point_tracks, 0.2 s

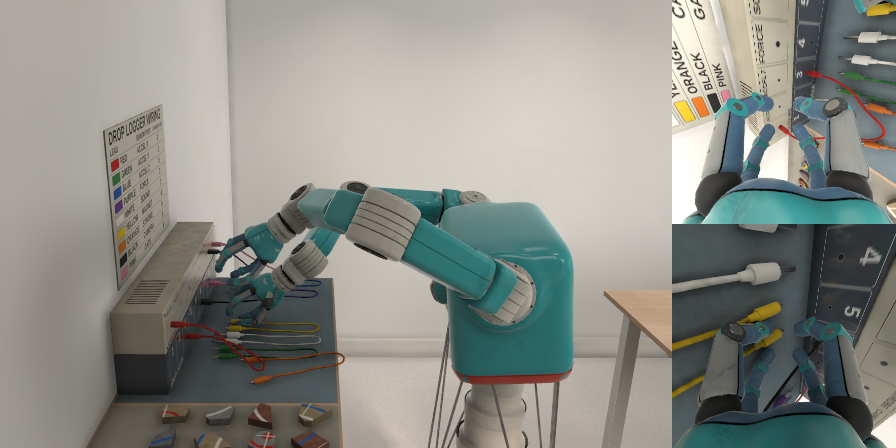R -228 207 1441, -78 60 19, -44 -73 52, 34, tips 0 -24 123, 23 0 123, 0 24 123, -24 0 123. L -217 94 1260, -78 61 16, 43 32 85, 35, tips 0 24 123, 24 0 123, 0 -25 123, -24 0 123. Base. Camera 650, 2 -96 -29
0: (275.7, 282.8, 1.419)
1: (240.2, 322.6, 1.427)
2: (231.9, 303.6, 1.455)
3: (0.000, -0.024, 0.123)
4: (0.023, 0.000, 0.123)
5: (0.000, 0.024, 0.123)
6: (-0.024, 0.000, 0.123)
10: (272.6, 233.6, 1.240)
11: (234.9, 273.1, 1.283)
12: (219.2, 266.1, 1.236)
13: (0.000, 0.024, 0.123)
14: (0.024, 0.000, 0.123)
15: (0.000, -0.025, 0.123)
16: (-0.024, 0.000, 0.123)
base: (0.000, 0.000, 0.000)

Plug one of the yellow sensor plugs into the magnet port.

0: (275.3, 285.0, 1.420)
1: (239.8, 324.8, 1.428)
2: (231.5, 305.7, 1.457)
10: (272.5, 233.7, 1.240)
11: (234.9, 273.1, 1.283)
12: (219.2, 266.1, 1.236)
14: (0.025, 0.000, 0.123)
15: (0.000, -0.024, 0.123)
